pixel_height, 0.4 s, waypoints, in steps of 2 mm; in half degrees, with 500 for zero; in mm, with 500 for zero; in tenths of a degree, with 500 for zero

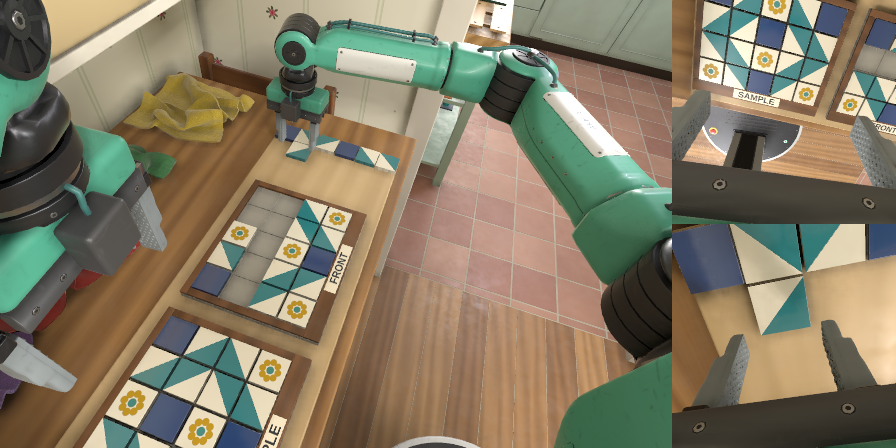R -32 533 646, 0 100 0, 94 -1 -33, 57. L -148 280 139, 0 100 0, 25 0 97, 110. Base. Camera 1435, 7 78 62, 100 -9 0

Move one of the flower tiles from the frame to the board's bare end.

R264182453500500500500 L107297577500500500500 B500500500
